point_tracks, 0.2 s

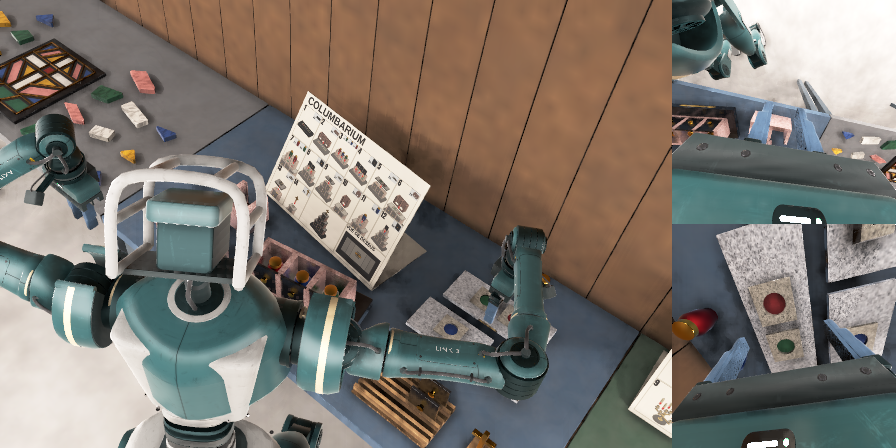R 373 173 1499, -5 66 75, -65 55 -52, 105. L -489 -13 1307, -4 66 75, -77 -50 40, 31. Base. Camera 1308, 4 -65 -75
0: (515.3, 267.9, 1.409)
1: (516.1, 283.6, 1.532)
2: (487.1, 318.0, 1.466)
10: (68.1, 172.2, 1.216)
11: (76.1, 209.6, 1.317)
12: (92.3, 222.7, 1.296)
base: (0.000, 0.000, 0.000)

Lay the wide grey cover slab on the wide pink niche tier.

0: (514.4, 272.0, 1.419)
1: (515.5, 287.1, 1.542)
2: (486.6, 321.5, 1.477)
10: (68.0, 172.3, 1.216)
11: (76.0, 209.6, 1.317)
12: (92.2, 222.7, 1.297)
